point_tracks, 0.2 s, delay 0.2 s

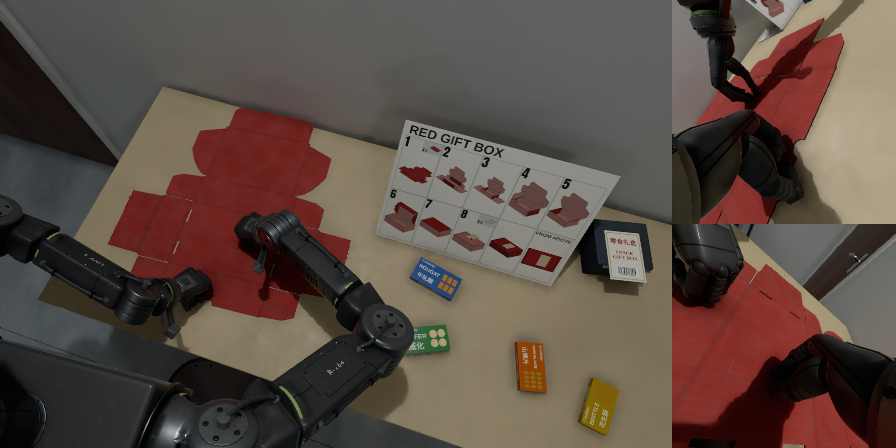R -197 45 1081, 0 39 92, -84 -51 22, 3, tips 12 32 105, 18 48 105, 3 48 105, -10 48 102, -24 50 92. L -304 166 1050, -4 42 90, -70 64 -33, 5, tips 14 -15 90, 17 -27 66, 5 -37 62, -8 -34 55, -18 -33 50. Base. Camera 1027, 0 -39 -92
0: (242.3, 221.8, 0.970)
1: (255.8, 244.4, 1.078)
2: (247.9, 239.3, 1.083)
3: (0.012, 0.032, 0.105)
4: (0.018, 0.048, 0.105)
5: (0.003, 0.048, 0.105)
6: (-0.010, 0.048, 0.102)
7: (-0.024, 0.050, 0.092)
10: (189.5, 278.7, 0.942)
11: (198.4, 298.9, 1.046)
12: (206.9, 291.4, 1.054)
13: (0.014, -0.015, 0.090)
14: (0.017, -0.027, 0.066)
15: (0.005, -0.037, 0.062)
16: (-0.008, -0.034, 0.055)
17: (-0.018, -0.033, 0.050)
base: (0.000, 0.000, 0.000)

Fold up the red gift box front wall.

0: (242.6, 222.9, 0.976)
1: (256.4, 245.6, 1.083)
2: (247.6, 240.0, 1.089)
3: (0.014, 0.029, 0.105)
7: (-0.023, 0.051, 0.092)
10: (189.6, 277.2, 0.941)
11: (198.6, 297.3, 1.045)
12: (206.8, 290.2, 1.053)
13: (0.013, -0.016, 0.090)
14: (0.017, -0.028, 0.067)
16: (-0.009, -0.034, 0.055)
